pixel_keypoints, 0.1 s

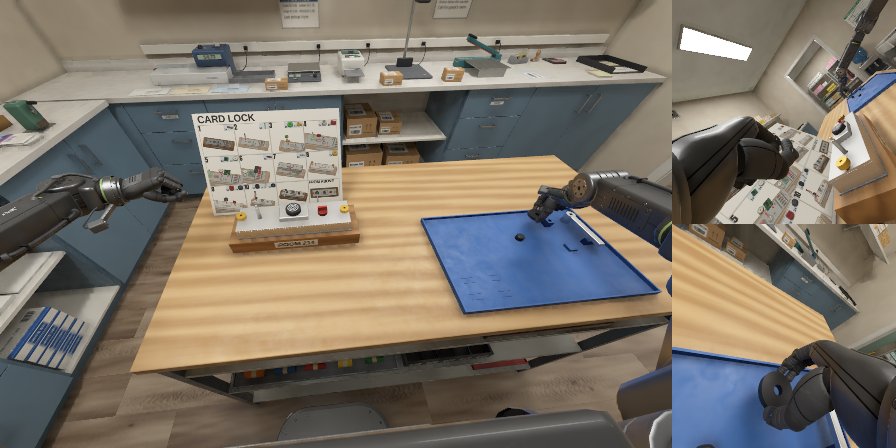R 598 -29 689, 0 67 74, 49 -65 58, 40, tips 13 14 104, 20 67 105, 5 66 105, -8 34 49, -17 32 44. L -365 -71 573, 59 23 77, -67 68 31, 0, tips 29 -54 85, 17 -35 54, 4 -34 54, -8 -32 49, -19 -32 46. Base. Head -5 48. Camera 551, 0 -67 -74

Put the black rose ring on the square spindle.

R730434498700490504700476492t501512498i499494500m500495499r499501499l500501499 L288427500t500499500i500500500m500500500r500500501l500501500 B500500500
